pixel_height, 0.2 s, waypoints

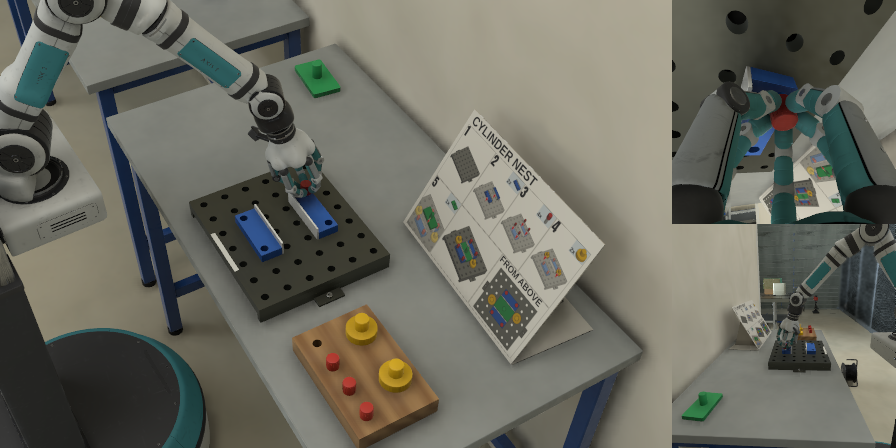R -69 1284 1382, 28 96 4, 96 -28 -5, 19, tips 0 -18 146, 16 -5 146, 10 14 146, -11 14 146, -17 -5 146. Base. Camera 1372, 0 71 70, 100 0 0

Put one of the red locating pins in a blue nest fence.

R305186081500500500485t500515491i480505488m489484489r513483487l520508487 B500500500
